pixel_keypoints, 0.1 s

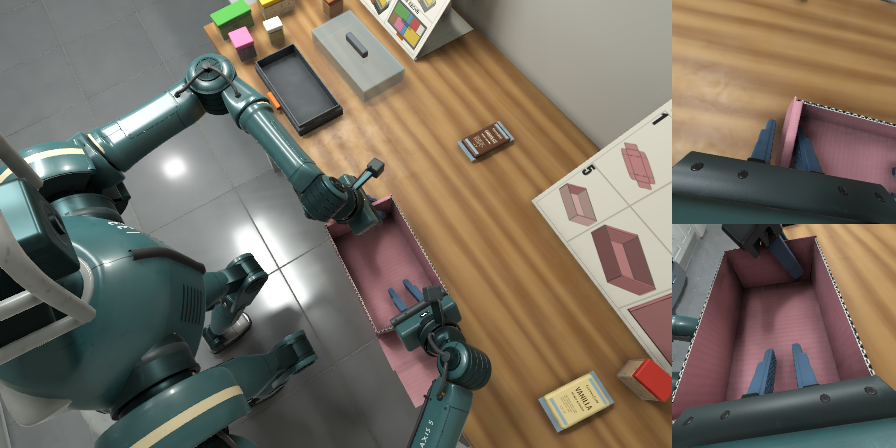R 129 132 754, -30 -38 87, 86 -50 8, 24. L 84 -31 810, 50 5 87, 46 83 -31, 24. Base. Camera 1579, -5 -36 -93

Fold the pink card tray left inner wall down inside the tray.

R594655509552607506573588506 L512470502544491500533462502 B500500500
